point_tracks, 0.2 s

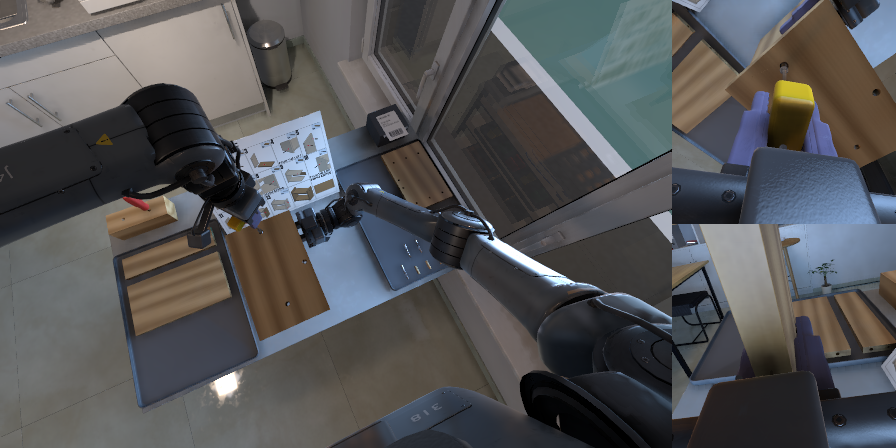R -159 46 780, -92 38 -14, -40 -87 29, 20. L -175 -15 574, 0 32 95, 89 44 -15, 26. Base. Camera 959, 0 -33 -94
0: (317.2, 223.4, 0.797)
1: (278.7, 246.7, 0.774)
2: (273.6, 233.6, 0.786)
10: (225.0, 189.5, 0.460)
11: (256.4, 220.7, 0.570)
12: (237.1, 210.7, 0.577)
base: (0.000, 0.000, 0.000)

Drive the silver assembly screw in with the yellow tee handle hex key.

0: (317.1, 223.3, 0.797)
1: (277.3, 243.3, 0.777)
2: (274.7, 236.7, 0.783)
10: (224.4, 189.6, 0.460)
11: (251.7, 215.9, 0.573)
12: (241.7, 215.4, 0.574)
